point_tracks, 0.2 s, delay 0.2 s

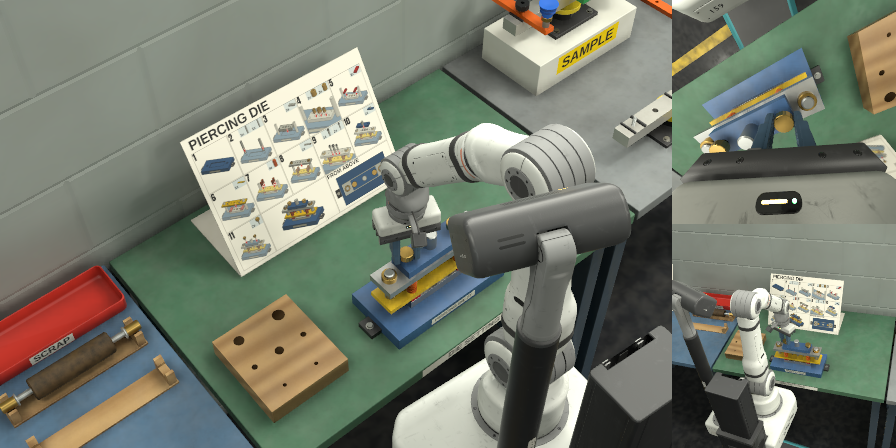R 126 54 1781, 5 64 77, -96 24 -14, 27. Base. Camera 1556, -5 -65 -76
0: (405.5, 209.9, 1.689)
1: (417.3, 249.9, 1.784)
2: (392.7, 256.2, 1.778)
base: (0.000, 0.000, 0.000)

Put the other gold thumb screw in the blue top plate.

0: (405.4, 210.6, 1.691)
1: (415.6, 253.1, 1.782)
2: (394.4, 254.6, 1.783)
